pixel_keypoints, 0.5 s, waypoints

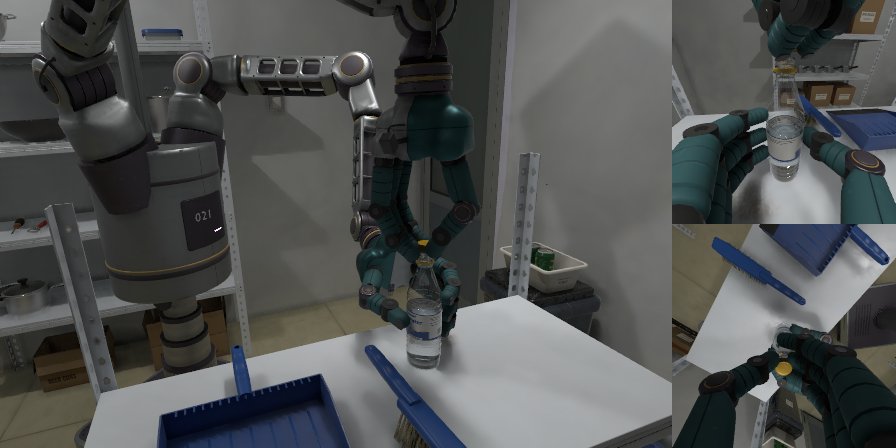R 142 29 675, 6 95 29, -82 -12 56, 12, tips 0 -22 231, 37 1 229, 0 18 234, -37 15 235. L 156 161 741, 21 44 -87, -98 10 -19, 52, tips 0 43 232, 37 -38 234, 0 -38 233, -37 -38 234. Camera 471, -5 -96 -29

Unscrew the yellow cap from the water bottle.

R565378485570491489560487483t500523490i500496499m500485494r500477489 L562576500565635499604626500t500503500i500497501m500497501r500497500
